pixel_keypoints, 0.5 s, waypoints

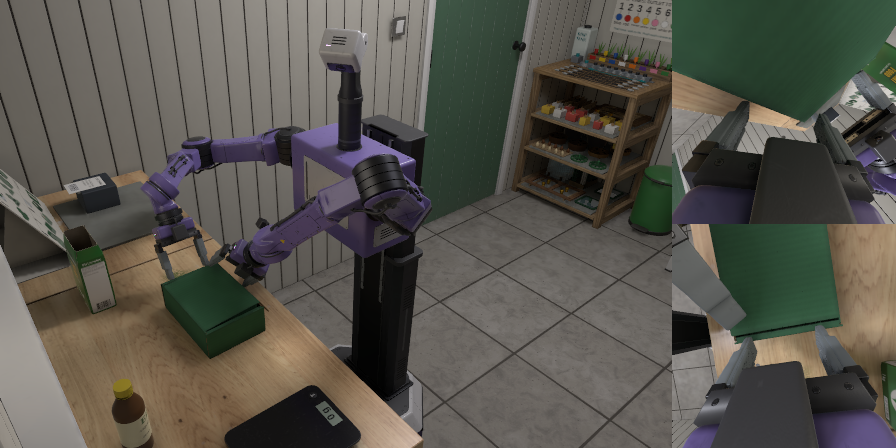R -381 113 1390, 29 94 16, -77 33 -54, 85. L -272 120 1394, -61 36 71, -75 -54 -37, 94. Base. Camera 904, 1 -85 -52

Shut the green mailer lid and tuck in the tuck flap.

R336502502371556504332580501 L414545499374550499407583497 B500500500
